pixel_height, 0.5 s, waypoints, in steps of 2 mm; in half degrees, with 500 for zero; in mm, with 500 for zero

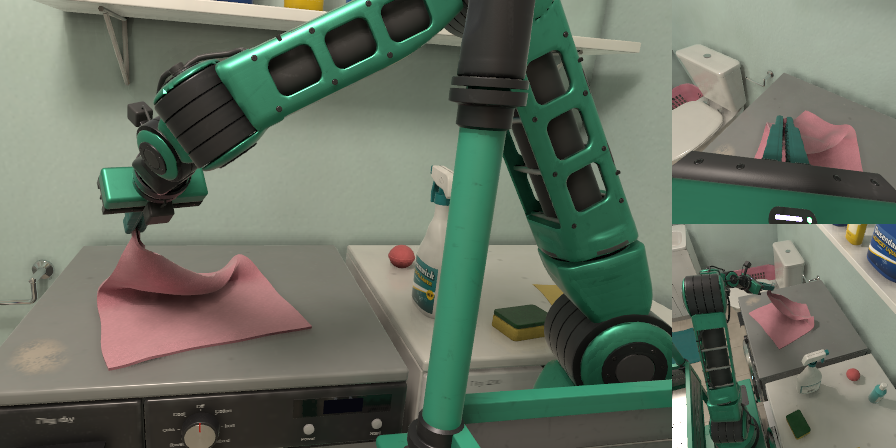R -300 242 751, -46 58 67, 82 0 57, 6. Camera 1266, 2 28 96, 100 -7 0

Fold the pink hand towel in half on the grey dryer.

R126247499510505507501
